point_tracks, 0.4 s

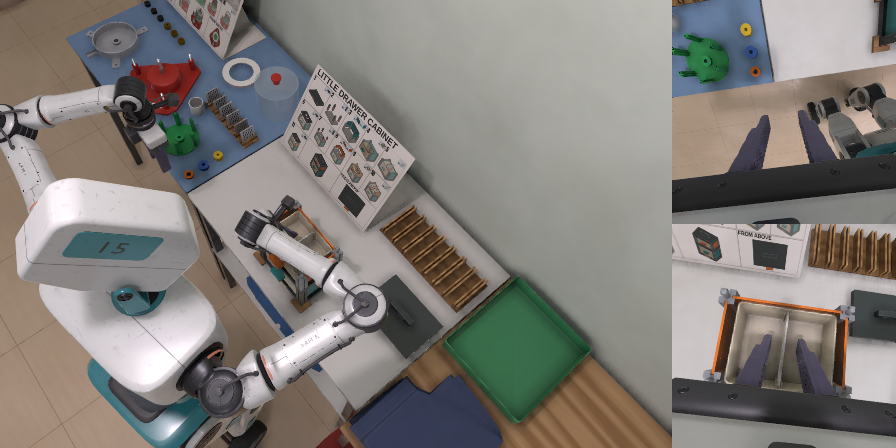R -99 48 1349, 31 16 94, 62 71 -33, 39. L -462 -168 1356, -5 45 89, 63 71 -32, 44. Base. Camera 1402, 5 -45 -89
0: (278.2, 235.2, 1.236)
1: (290.4, 233.4, 1.358)
2: (303.9, 249.7, 1.339)
10: (146.7, 131.6, 1.249)
11: (165.7, 167.5, 1.346)
12: (152.9, 151.2, 1.367)
base: (0.000, 0.000, 0.000)

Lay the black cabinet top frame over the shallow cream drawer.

0: (278.6, 230.9, 1.214)
1: (291.1, 229.7, 1.336)
2: (304.8, 246.5, 1.316)
10: (146.8, 131.7, 1.249)
11: (165.7, 167.5, 1.346)
12: (153.0, 151.2, 1.367)
